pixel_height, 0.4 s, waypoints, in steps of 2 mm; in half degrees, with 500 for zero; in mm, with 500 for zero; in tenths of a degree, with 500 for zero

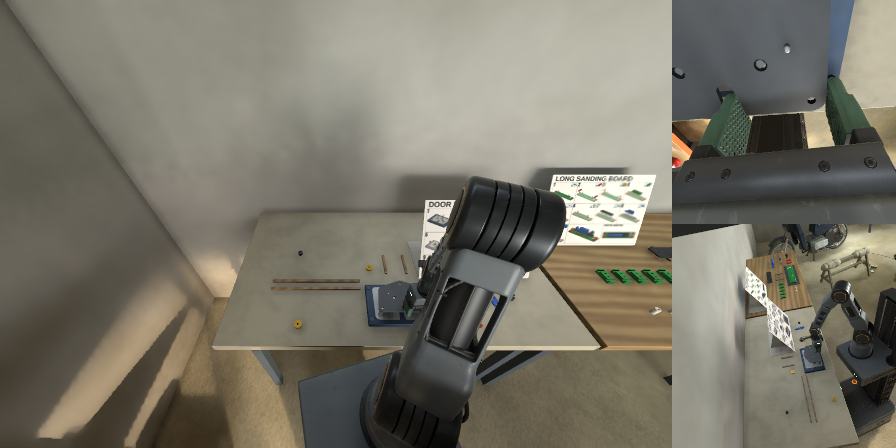R 263 677 342, 0 100 0, 100 0 9, 72. Base. Camera 1615, 0 68 73, 100 0 0

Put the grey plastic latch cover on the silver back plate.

R419308464500500500490 B500500500
